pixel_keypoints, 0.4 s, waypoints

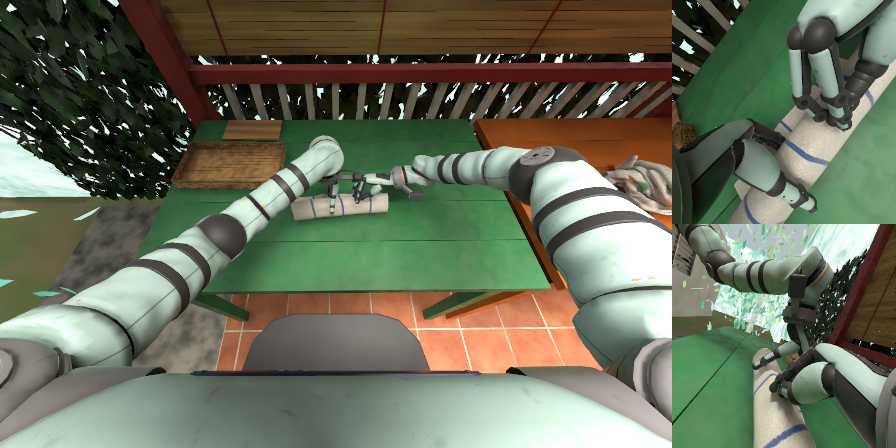R 64 -72 667, -54 67 51, -83 -52 -20, 0, tips 11 43 101, 18 37 104, 3 41 103. L -11 -64 699, -1 84 55, -2 55 -84, 74, tips 13 3 105, 18 -85 106, 3 -83 106. Base. Head 0 55. Camera 608, 0 -51 -86

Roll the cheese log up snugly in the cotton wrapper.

R547417506523467505518462506t506524484i497480487m501490495 L495420458496486503496453490t500505499i500499500m500497500 B500500500 E500500
